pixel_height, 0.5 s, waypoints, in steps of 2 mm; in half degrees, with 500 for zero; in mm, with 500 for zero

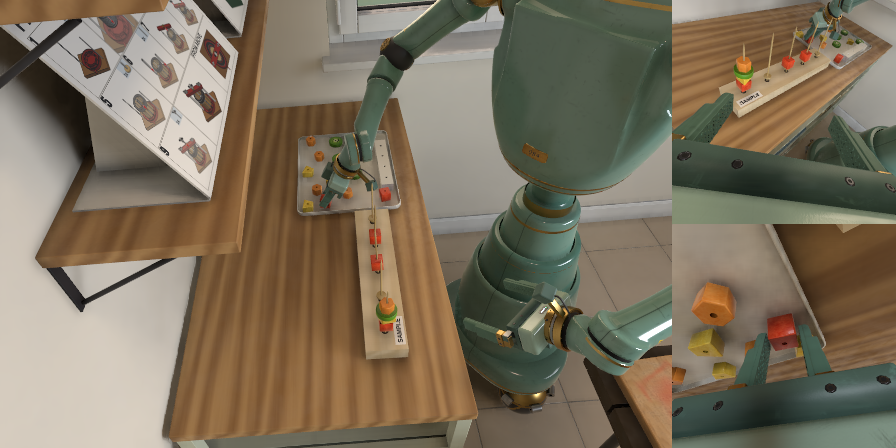R -88 928 997, -46 88 10, -20 0 -98, 34. L 232 747 502, -61 45 65, 73 0 68, 110. Camera 1719, -5 72 69, 100 6 0

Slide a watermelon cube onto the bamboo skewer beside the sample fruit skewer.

R325197395500500500495 L491303486
